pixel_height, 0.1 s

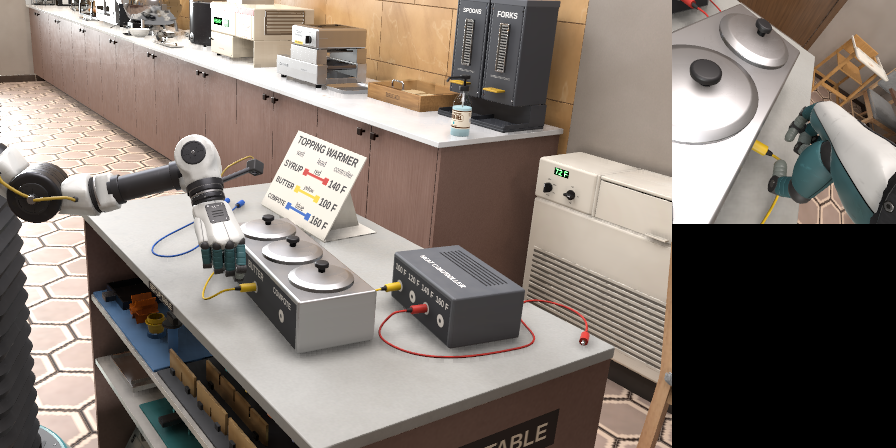R -158 537 1232, 7 100 3, 43 0 -90, 15, tips 17 26 107, 17 68 108, 7 43 74, -10 41 64, -21 40 59. Base. Camera 600, 2 33 94, 100 -5 0

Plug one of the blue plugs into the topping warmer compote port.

R229262093500498500501t500500500i500500500m500500500r500500501l500500500 B500500500
